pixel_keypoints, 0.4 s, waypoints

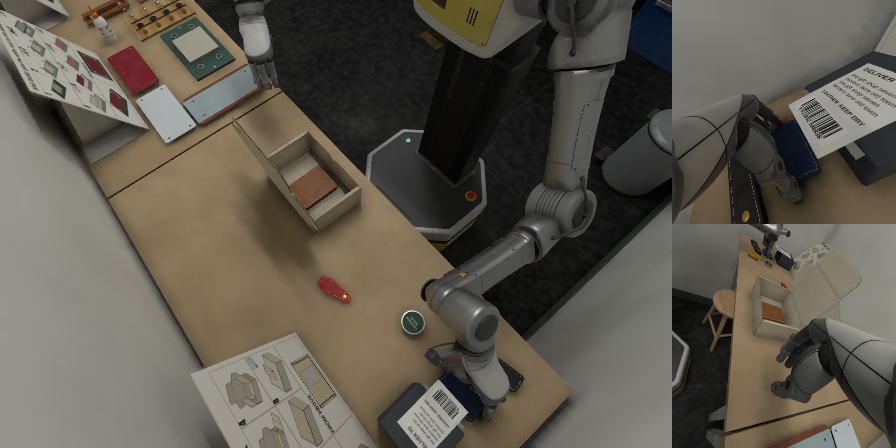R -173 -395 959, 5 40 91, 12 91 -40, 31, tips 15 27 134, 25 74 136, 7 74 135, -11 74 131. L 271 351 750, -10 53 84, -64 -68 35, 74, tips 9 11 133, 16 -112 134, 7 -47 80, -11 -43 72. Base. Camera 1654, -5 -40 -91

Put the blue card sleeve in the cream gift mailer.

R424221500435268502436292498t500500500i500500500 L653734505611721503644773505t501496500i500501501m500500500r500500499 B500500500
